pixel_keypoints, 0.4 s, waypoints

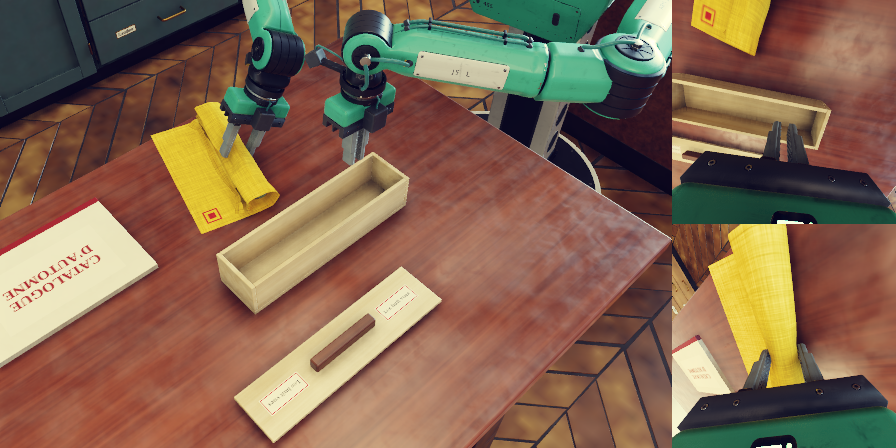R -184 -137 1288, -41 74 54, 78 -1 62, 40. L 29 -115 1134, -8 69 72, 73 -45 51, 10. Camera 922, 1 -65 -76

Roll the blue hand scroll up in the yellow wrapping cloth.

R420300492393383503419380497 L524304500
